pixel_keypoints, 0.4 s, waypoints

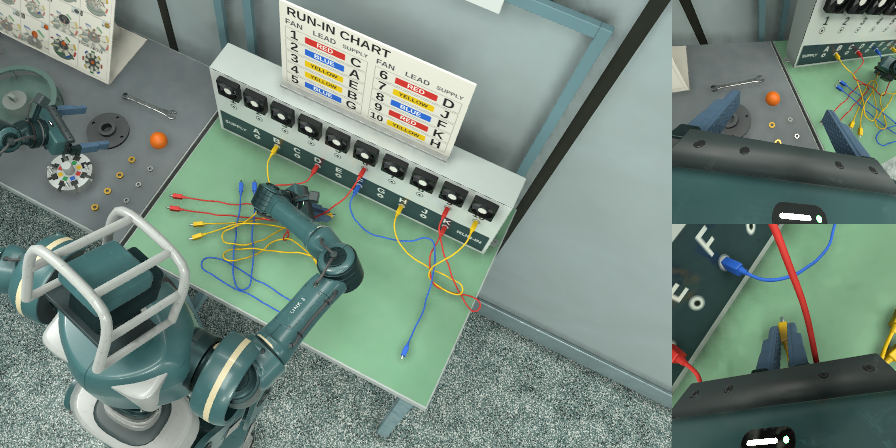R -29 -23 1744, 65 18 73, 21 89 -41, 11. L -589 -234 1612, 67 -20 71, 57 75 -33, 110. Base. Camera 1593, 4 -43 -90

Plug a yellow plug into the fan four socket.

R438471424456471442459480446 L208362500 B500500500
